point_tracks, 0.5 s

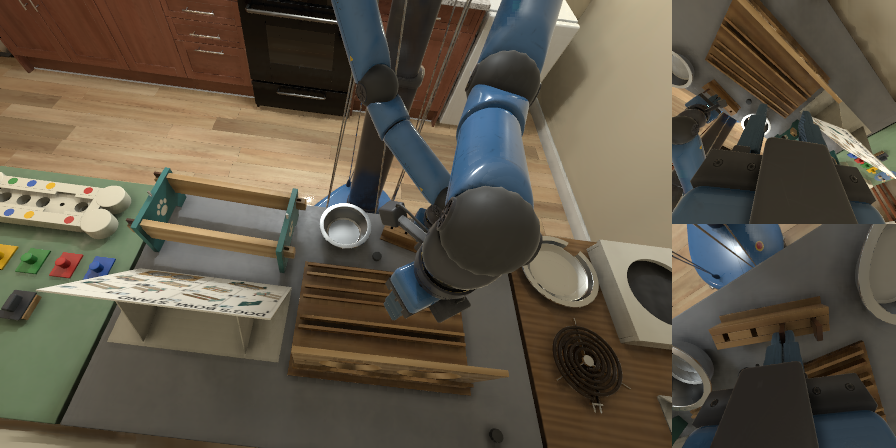R 251 39 890, -2 38 92, 92 36 -14, 6. L 108 114 453, -9 48 87, -90 34 -28, 46. Base. Camera 833, 8 -51 -86
0: (434.4, 220.3, 0.779)
1: (417.1, 234.8, 0.891)
2: (425.7, 238.1, 0.888)
10: (439.0, 271.9, 0.348)
11: (388.9, 309.2, 0.444)
12: (426.3, 290.9, 0.462)
base: (0.000, 0.000, 0.000)

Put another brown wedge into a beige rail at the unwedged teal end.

0: (439.8, 212.3, 0.743)
1: (422.2, 228.8, 0.855)
2: (429.2, 231.6, 0.852)
10: (439.1, 271.8, 0.348)
11: (389.0, 309.1, 0.443)
12: (426.4, 290.8, 0.462)
